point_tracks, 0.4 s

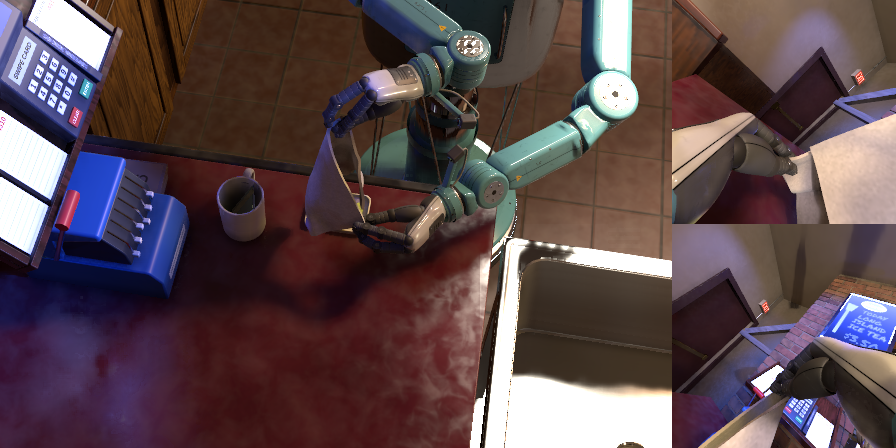R 5 -142 1559, -74 59 32, -52 -20 -83, 0, tips 12 49 123, 21 44 123, 4 59 125. L 42 2 1712, -100 -7 7, 9 -86 50, 0, tips 15 -41 126, 22 -53 127, 4 -51 126. Camera 1612, 0 -51 -86
0: (400.0, 75.8, 1.521)
1: (342.1, 129.2, 1.568)
2: (335.1, 125.4, 1.551)
3: (0.012, 0.049, 0.123)
4: (0.021, 0.044, 0.123)
5: (0.004, 0.059, 0.125)
10: (434.7, 229.2, 1.704)
11: (361.4, 218.9, 1.717)
12: (360.5, 229.5, 1.707)
13: (0.015, -0.041, 0.126)
14: (0.022, -0.053, 0.127)
15: (0.004, -0.051, 0.126)

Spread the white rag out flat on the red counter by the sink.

0: (395.4, 65.8, 1.532)
1: (344.0, 127.2, 1.571)
2: (337.6, 124.4, 1.554)
3: (0.020, 0.081, 0.105)
4: (0.018, 0.025, 0.112)
5: (0.004, 0.045, 0.120)
10: (458.1, 211.3, 1.683)
11: (384.1, 211.9, 1.710)
12: (383.8, 221.4, 1.697)
13: (0.020, -0.083, 0.104)
14: (0.018, -0.025, 0.112)
15: (0.005, -0.037, 0.117)
